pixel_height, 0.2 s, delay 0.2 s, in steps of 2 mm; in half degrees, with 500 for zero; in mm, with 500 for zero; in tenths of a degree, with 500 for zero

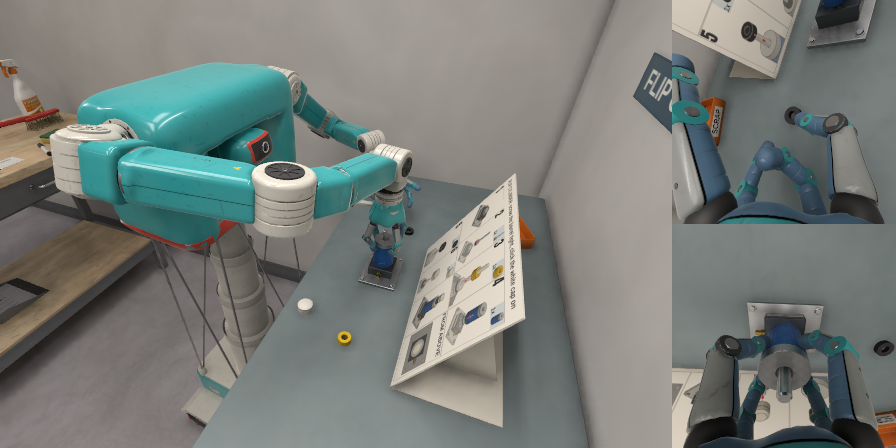R 114 531 653, 1 100 -1, 90 0 44, 44, tips 0 -28 123, 29 0 123, 0 29 123, -29 0 123. L 190 554 857, 40 64 -66, -85 -1 -53, 36, tips 0 25 123, 98 0 106, 0 -25 124, 17 0 79. Base. Camera 1481, 0 58 81, 100 0 0

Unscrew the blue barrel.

R384243476500515499505t500497500i503500500m500503500r497500500 L401205464500500500501i500500500m500500500r500500501 B500500500
